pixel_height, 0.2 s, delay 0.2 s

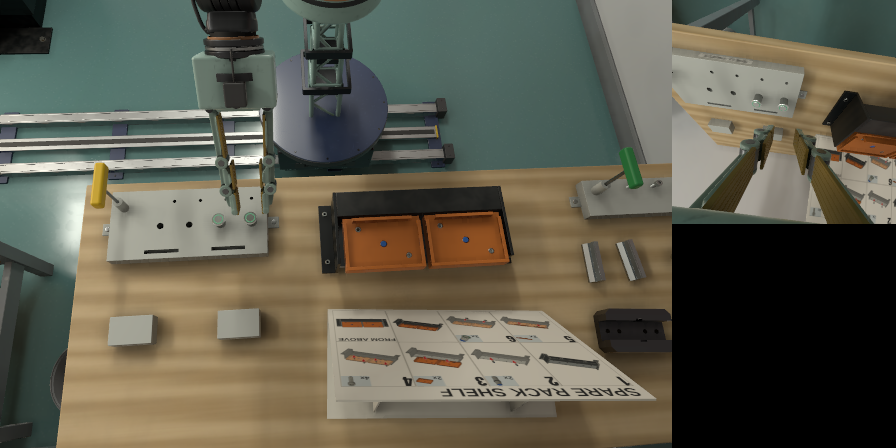R -108 744 299, 5 70 -71, 100 0 7, 39. Base. Camera 871, 6 94 32, 100 -6 0

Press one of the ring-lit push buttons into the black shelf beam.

R247206086492501499500 B500500500
